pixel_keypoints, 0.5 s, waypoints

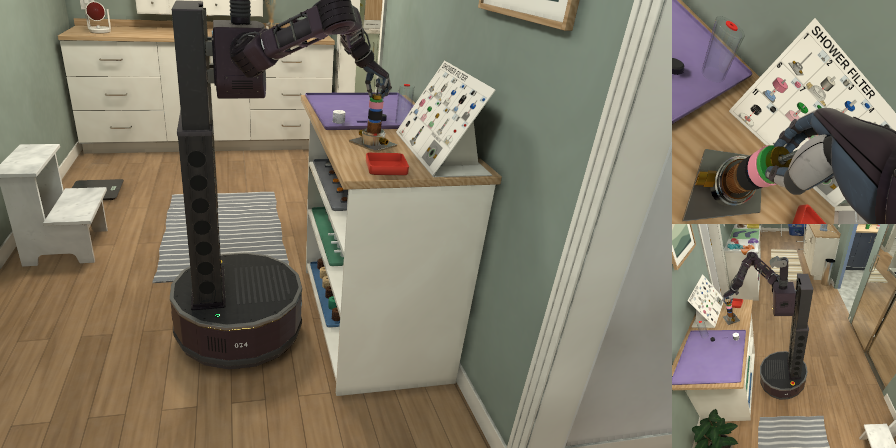R 134 -432 1764, -5 88 46, 97 -6 22, 22, tips 14 23 104, 20 57 104, 5 59 105, -8 33 50, -17 33 45. Base. Camera 1463, 5 -88 -46

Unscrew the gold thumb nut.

R542251499538307495540305503t499524489i498488496m500486494r500500498l500501498 B500500500
